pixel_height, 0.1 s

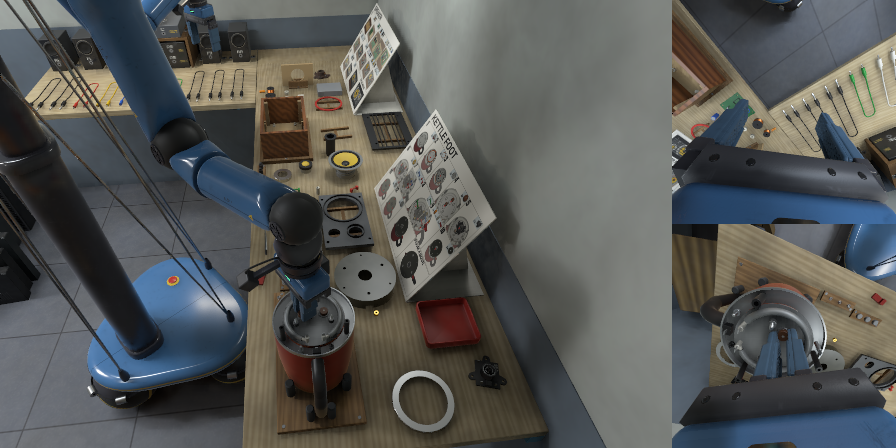R -56 637 427, 0 100 0, -60 0 80, 13. L -441 570 1441, 0 100 0, -80 0 60, 94. Base. Camera 841, 0 70 71, 100 0 0

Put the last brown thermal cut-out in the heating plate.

R304308204500500500515 L205042271 B500500500
